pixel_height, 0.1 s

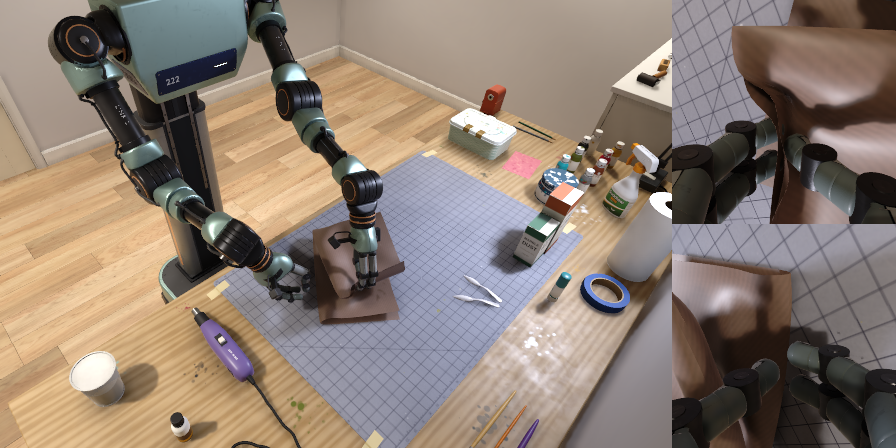R -53 837 637, 53 84 14, -81 54 -22, 5, tips 0 -12 146, 12 10 147, -12 11 147. L 97 823 654, 7 92 -39, -29 39 87, 0, tips 0 8 147, 12 -8 148, -12 -7 148. Camera 916, 3 70 72, 100 -4 0

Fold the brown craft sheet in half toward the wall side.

R299285093500500500499t500500500i500500500m500499500 L362285081495500498500t500494497i500507497m500506497
